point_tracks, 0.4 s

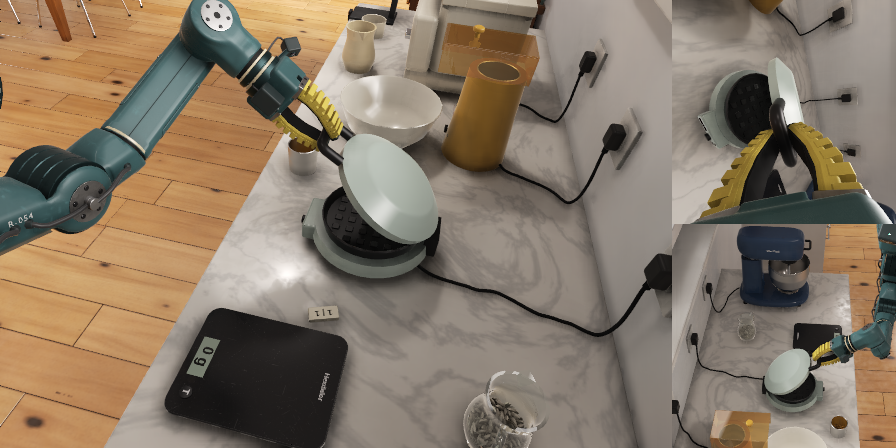R -9 -135 723, 72 60 35, 65 -42 -63, 12. Base. Camera 622, 6 -71 -70
0: (270.7, 83.0, 0.682)
1: (322.9, 142.3, 0.733)
2: (335.9, 131.5, 0.714)
base: (0.000, 0.000, 0.000)

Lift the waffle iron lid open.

0: (294.0, 56.1, 0.645)
1: (343.2, 122.8, 0.700)
2: (357.4, 112.8, 0.683)
